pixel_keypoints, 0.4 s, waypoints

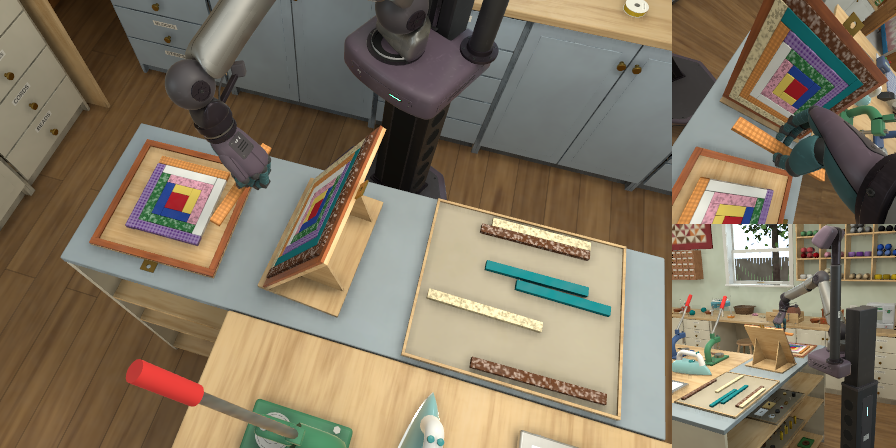R -176 -98 968, -25 36 90, 86 52 3, 17, tips 14 31 125, 24 63 125, 6 63 126, -11 43 56, -22 42 51. Base. Camera 1894, 1 -45 -89

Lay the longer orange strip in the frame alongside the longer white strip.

R396410627385446610394453611t501512497i499496499m500493497r500500500l501500500 B500500500
